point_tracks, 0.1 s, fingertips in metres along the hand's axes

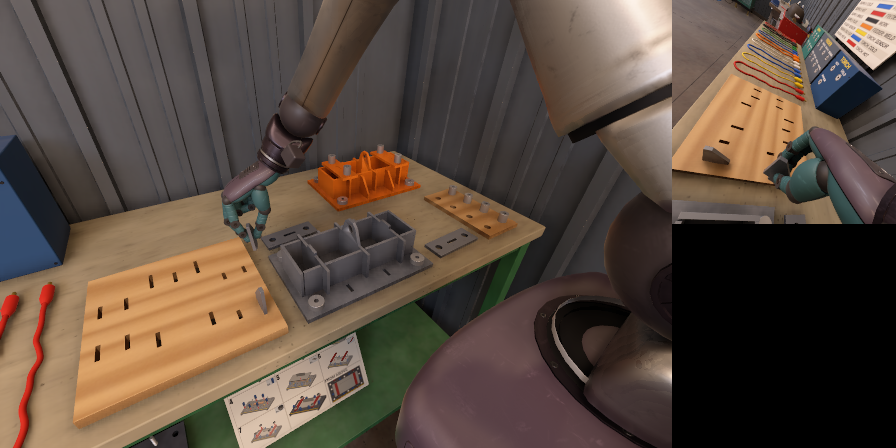R -158 17 578, 2 86 51, -98 12 -16, 1, tips 15 38 124, 23 54 126, 6 55 125, -10 41 58, -21 40 53. Base. Camera 434, 1 -83 -56
0: (239.4, 171.6, 0.517)
1: (256.5, 231.2, 0.580)
2: (244.8, 232.6, 0.577)
3 thumb: (0.015, 0.038, 0.124)
4 index: (0.023, 0.054, 0.126)
5 middle: (0.006, 0.055, 0.125)
6 ring: (-0.010, 0.041, 0.058)
7 little: (-0.021, 0.040, 0.053)
base: (0.000, 0.000, 0.000)

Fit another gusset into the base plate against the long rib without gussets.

0: (260.3, 161.6, 0.509)
1: (273.9, 224.8, 0.567)
2: (263.6, 224.0, 0.570)
3 thumb: (0.016, 0.051, 0.119)
4 index: (0.022, 0.048, 0.123)
5 middle: (0.006, 0.049, 0.123)
6 ring: (-0.010, 0.042, 0.056)
7 little: (-0.021, 0.041, 0.052)
